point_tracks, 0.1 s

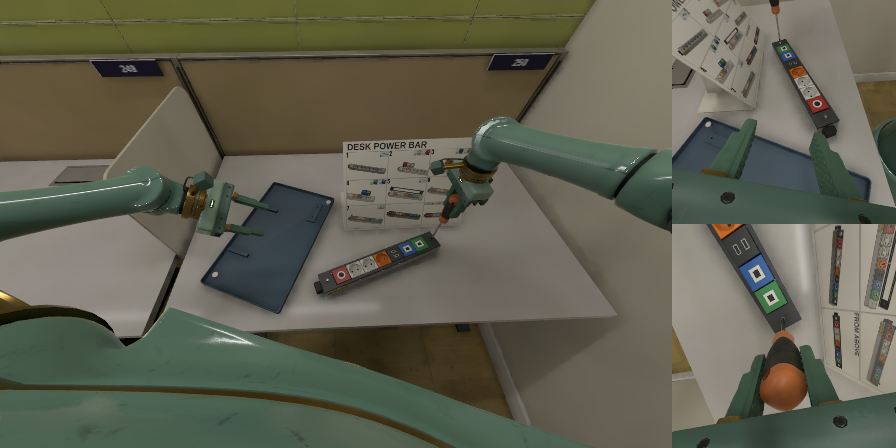R 312 -43 607, 1 57 82, -11 -81 57, 33. L -179 -11 532, 81 24 54, -7 95 -31, 55. Base. Head 16 54. Camera 1425, 0 -58 -81
0: (472.5, 173.3, 0.509)
1: (454.7, 214.7, 0.592)
2: (446.8, 199.6, 0.622)
10: (202.1, 204.3, 0.467)
11: (256.6, 233.8, 0.520)
12: (262.1, 204.0, 0.543)
base: (0.000, 0.000, 0.000)
head: (0.275, 0.949)

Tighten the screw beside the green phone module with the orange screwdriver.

0: (471.7, 174.2, 0.510)
1: (449.0, 213.6, 0.596)
2: (450.7, 202.1, 0.619)
10: (202.1, 204.2, 0.468)
11: (256.4, 233.7, 0.520)
12: (262.0, 204.0, 0.544)
